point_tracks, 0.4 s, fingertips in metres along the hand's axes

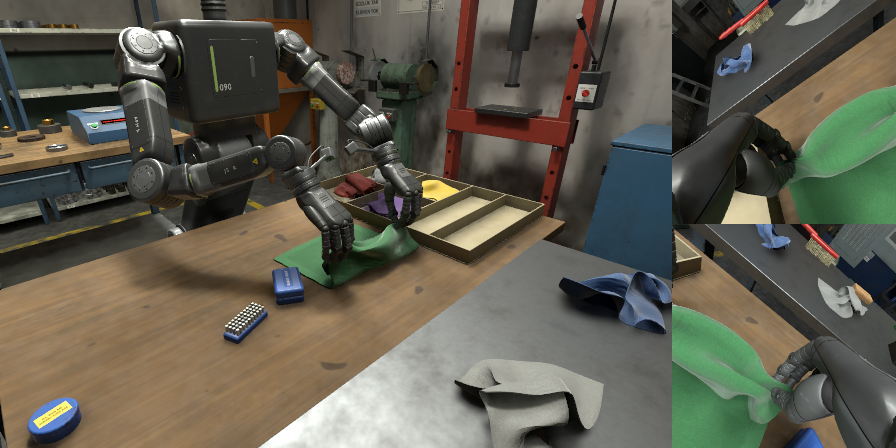R 1 55 813, 6 88 47, 75 27 -60, 3, tips 18 41 122, 24 59 126, 3 60 127, -12 52 122, -28 53 109. L 148 -6 941, -4 93 37, -68 -30 67, 0, tips 17 -43 122, 24 -58 126, 4 -57 125, -13 -52 122, -28 -54 109. Base. Camera 1272, -2 -91 -42
0: (332.2, 196.8, 0.757)
1: (331.5, 248.0, 0.820)
2: (339.9, 251.4, 0.806)
3 thumb: (0.018, 0.041, 0.122)
4 index: (0.024, 0.059, 0.126)
5 middle: (0.003, 0.060, 0.127)
6 ring: (-0.012, 0.052, 0.122)
7 little: (-0.028, 0.053, 0.109)
10: (401.8, 171.6, 0.896)
11: (393.3, 219.1, 0.948)
12: (399.8, 221.6, 0.934)
13 thumb: (0.017, -0.043, 0.122)
14 index: (0.024, -0.058, 0.126)
15 middle: (0.004, -0.057, 0.125)
16 ring: (-0.013, -0.052, 0.122)
17 little: (-0.028, -0.054, 0.109)
base: (0.000, 0.000, 0.000)

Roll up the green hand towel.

0: (330.5, 205.8, 0.768)
1: (330.7, 255.8, 0.830)
2: (337.8, 258.9, 0.818)
3 thumb: (0.019, 0.065, 0.110)
4 index: (0.020, 0.041, 0.118)
5 middle: (0.005, 0.049, 0.121)
6 ring: (-0.013, 0.052, 0.122)
10: (400.7, 179.5, 0.907)
11: (392.4, 226.1, 0.958)
12: (398.8, 228.7, 0.945)
13 thumb: (0.019, -0.067, 0.110)
14 index: (0.020, -0.040, 0.119)
15 middle: (0.004, -0.048, 0.121)
